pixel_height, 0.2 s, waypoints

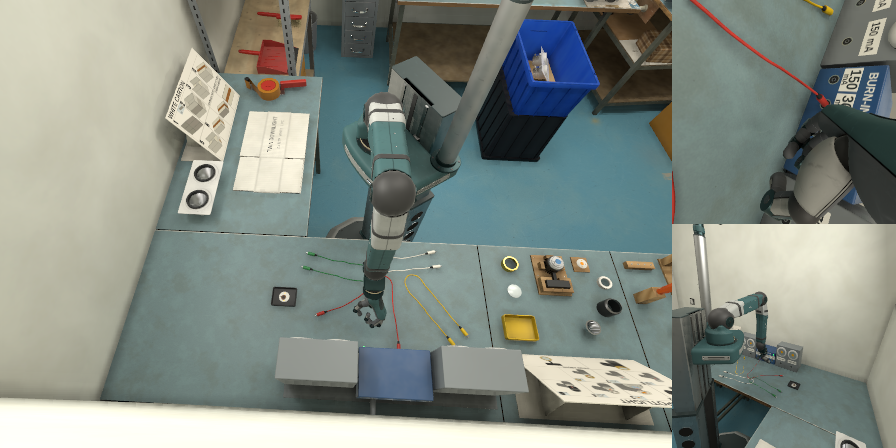R 93 1197 268, -58 77 -26, 74 36 -58, 11, tips 18 28 106, 17 66 108, 6 43 74. Base. Camera 1267, 1 88 47, 100 -1 0

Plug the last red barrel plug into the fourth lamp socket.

R343314062484525494501t500500500i500500500m500500500 B500500500
